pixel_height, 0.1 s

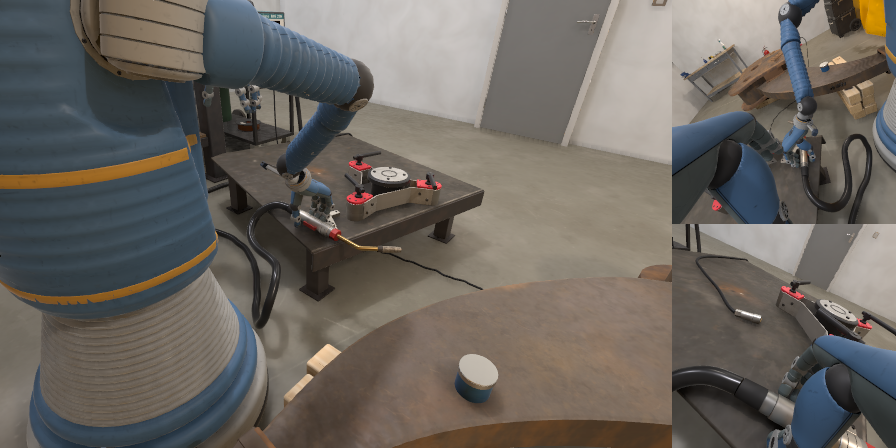R -89 712 1275, -12 99 10, 66 0 75, 60, tips 26 32 198, 36 118 200, 7 118 200, -22 119 194. L -378 318 1390, 0 100 -1, -92 0 38, 154, tips 26 17 196, 37 -167 198, 7 -168 200, -22 -169 194. Camera 744, 2 50 87, 100 -4 0

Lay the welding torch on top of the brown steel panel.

R305217030500500500499t500501500i500500500m500500500r500500500 L227103426500500500500t500500500i500500500m500500500r500500500
